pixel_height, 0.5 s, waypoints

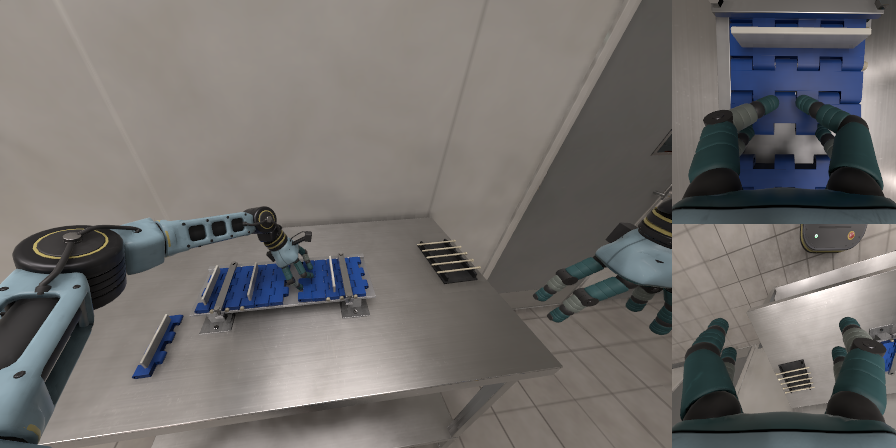R 396 297 207, 0 100 0, -99 0 14, 112, tips 19 -66 131, 19 66 131, -19 66 131, -19 -66 131. L -94 502 476, 45 89 5, 12 0 -99, 16, tips 19 19 128, 19 -13 127, -19 -40 131, -19 43 131. Base. Camera 575, 0 56 83, 100 0 0

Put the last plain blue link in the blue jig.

R597308278500500500500i500500500 L304272072500500500569t500531502i500463504m500486500r500510500 B500500500
